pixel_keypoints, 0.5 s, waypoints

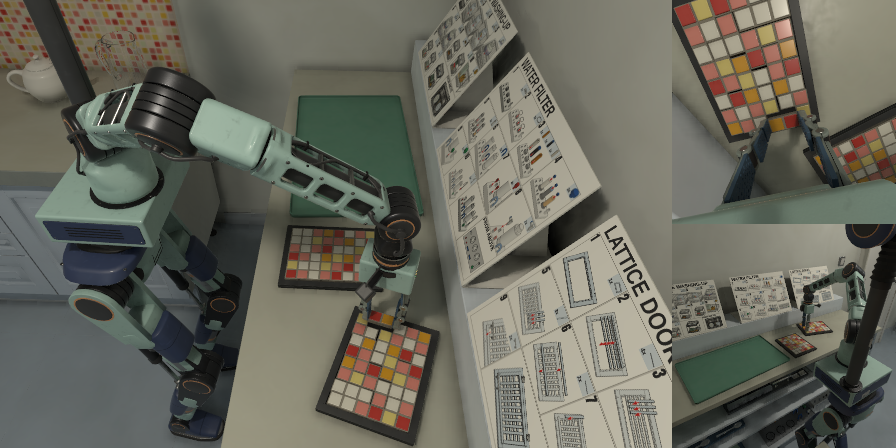R 92 179 914, -1 69 72, -94 -24 22, 49. Base. Camera 835, 1 -69 -73

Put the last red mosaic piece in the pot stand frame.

R551580502561641502530628501 B500500500
